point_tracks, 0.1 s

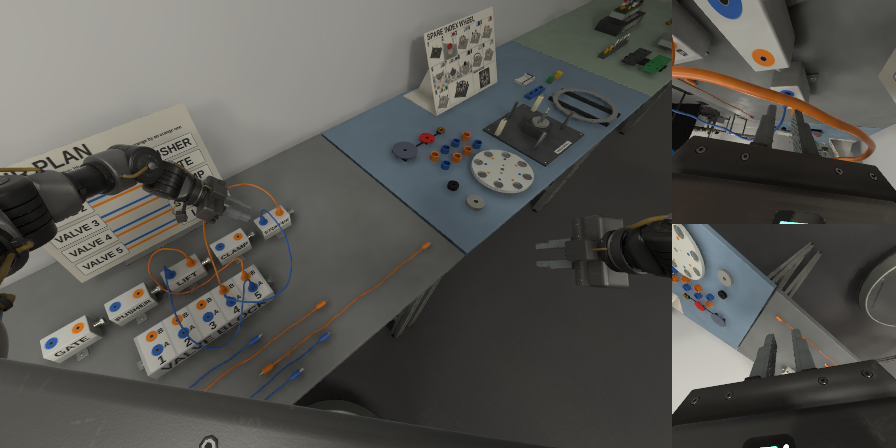R 399 60 581, -22 15 96, -7 98 -17, 22. L -245 -30 827, 70 33 63, -15 -80 58, 22. Base. Camera 752, 0 -59 -81
0: (614.1, 250.3, 0.466)
1: (544.0, 243.3, 0.585)
2: (545.1, 265.5, 0.578)
10: (201.1, 194.4, 0.750)
11: (244.6, 205.9, 0.839)
12: (244.2, 218.0, 0.814)
base: (0.000, 0.000, 0.000)

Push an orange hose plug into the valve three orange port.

0: (614.2, 250.5, 0.465)
1: (544.0, 243.4, 0.584)
2: (545.1, 265.7, 0.577)
10: (182.1, 190.8, 0.685)
11: (229.3, 205.0, 0.778)
12: (228.8, 218.0, 0.753)
